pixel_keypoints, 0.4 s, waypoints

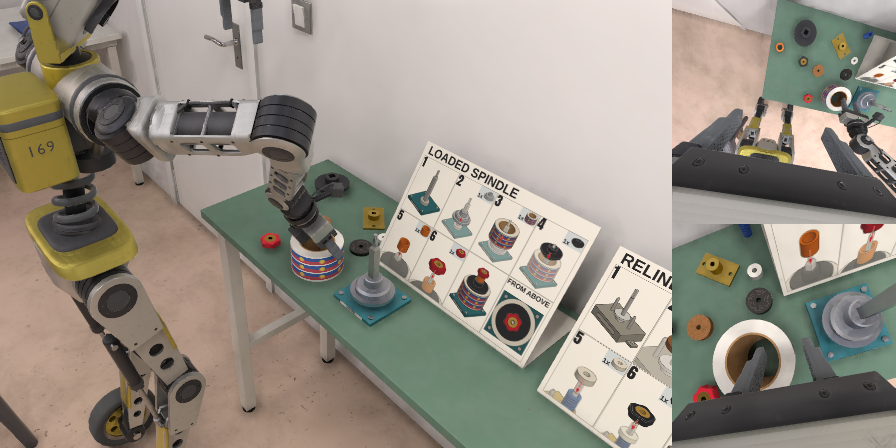R -14 50 1321, 41 55 73, 56 48 -67, 50. L -203 -419 1307, 0 81 58, 63 45 -63, 110. Base. Camera 893, 0 -81 -58

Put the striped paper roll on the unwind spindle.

R469502512484533511501558511 L401132500
